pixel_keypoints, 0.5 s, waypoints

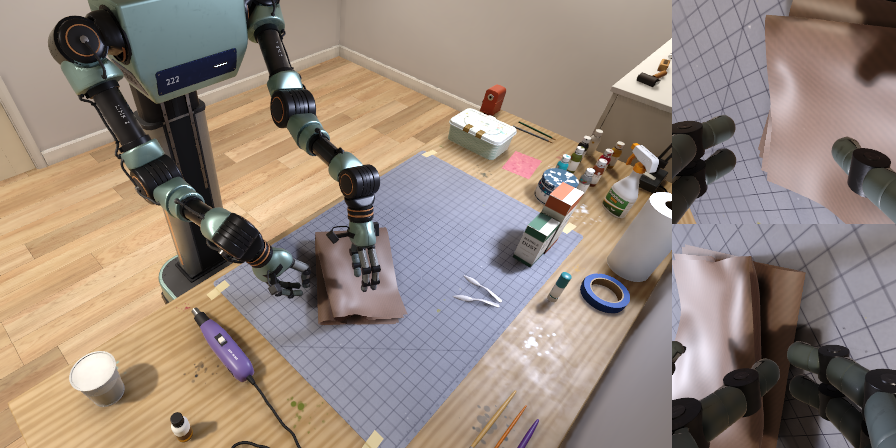R -84 145 1027, 49 52 70, -83 52 19, 5, tips 0 -12 146, 12 10 147, -12 11 147. L 64 128 1040, 5 95 32, -30 -29 91, 60, tips 0 39 146, 12 -38 147, -12 -38 147. Camera 916, 4 -72 -70

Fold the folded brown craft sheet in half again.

R434556500467587501460593499t500500500i500500500m500500500 L525504493511550528541593488t500532500i500466500m500467500
